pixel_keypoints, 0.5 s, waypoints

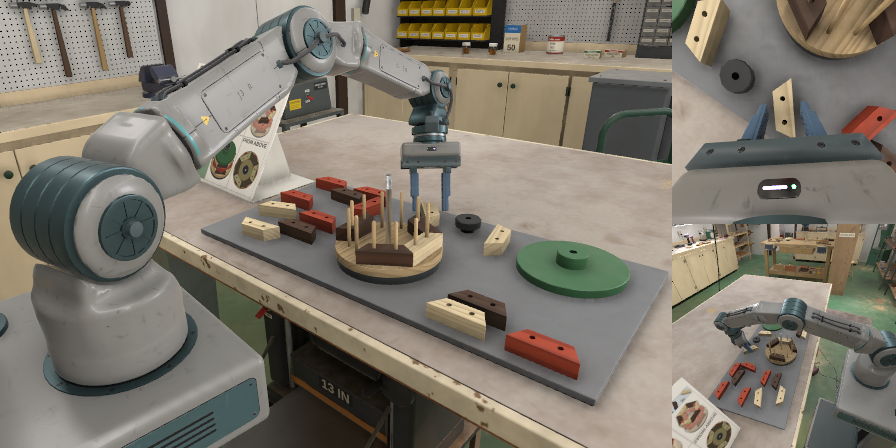R 185 -37 1001, 1 100 2, -100 1 4, 46. Base. Camera 426, -4 -91 -41

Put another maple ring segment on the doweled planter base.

R592386504602477505583478504 B500500500
